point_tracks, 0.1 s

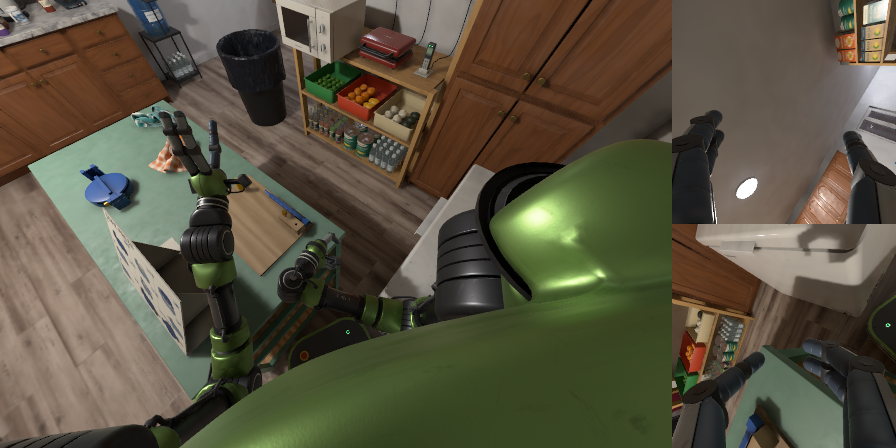R 0 93 780, 49 1 87, -9 99 4, 42, tips 0 -30 145, 12 29 146, -12 29 147. L -271 -193 436, -6 -94 -34, -8 -34 94, 126, tips 0 75 145, 12 -74 147, -12 -74 147. Base. Camera 818, 0 -50 -87
0: (315.5, 253.3, 0.675)
1: (335.9, 240.8, 0.778)
2: (334.2, 258.4, 0.781)
3: (0.000, -0.030, 0.145)
4: (0.012, 0.029, 0.146)
5: (-0.012, 0.029, 0.147)
10: (211.0, 185.2, 0.477)
11: (212.0, 126.3, 0.505)
12: (173.2, 120.4, 0.368)
13: (0.000, 0.075, 0.145)
14: (0.012, -0.074, 0.147)
15: (-0.012, -0.074, 0.147)
base: (0.000, 0.000, 0.000)

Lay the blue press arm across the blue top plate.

0: (310.8, 248.3, 0.682)
1: (326.3, 239.8, 0.797)
2: (319.4, 255.7, 0.798)
10: (211.0, 185.1, 0.477)
11: (212.0, 126.3, 0.505)
12: (173.2, 120.4, 0.368)
